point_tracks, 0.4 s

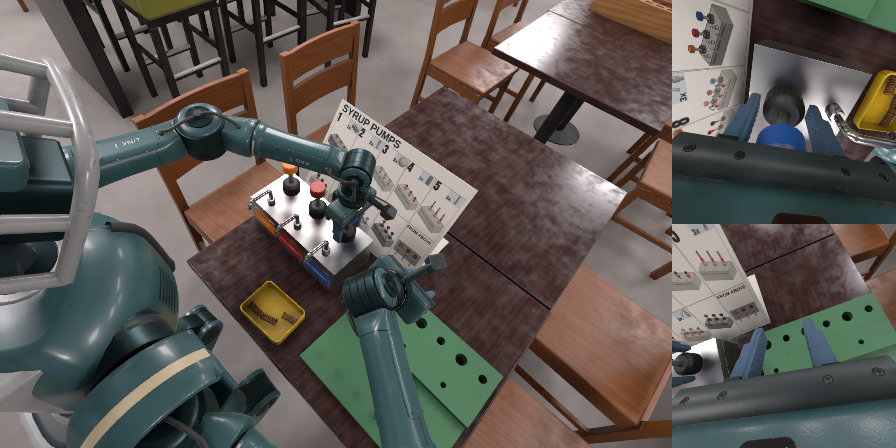R 155 115 676, 52 9 85, 58 69 -43, 44. L 26 13 855, -8 57 82, -70 56 -45, 55. Base. Camera 850, 7 -57 -82
0: (392.8, 288.1, 0.574)
1: (405.9, 271.2, 0.690)
2: (428.9, 297.2, 0.662)
10: (351.8, 196.9, 0.756)
11: (335.0, 237.4, 0.838)
12: (356.5, 219.8, 0.872)
base: (0.000, 0.000, 0.000)

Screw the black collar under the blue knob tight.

0: (392.8, 288.1, 0.574)
1: (405.9, 271.1, 0.690)
2: (428.9, 297.1, 0.662)
10: (351.2, 197.1, 0.755)
11: (339.1, 235.9, 0.841)
12: (352.0, 221.3, 0.867)
